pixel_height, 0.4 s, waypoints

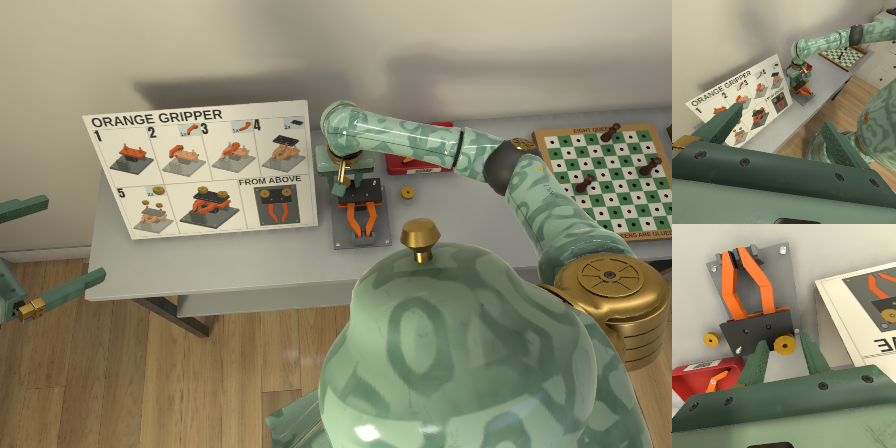R 13 904 468, 0 100 0, -100 0 -9, 44. L -329 528 194, 55 57 60, 67 13 -73, 110. Base. Camera 993, -1 93 38, 100 1 0

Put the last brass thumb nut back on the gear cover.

R356175114500448500500 L064240466500499499500 B500500500
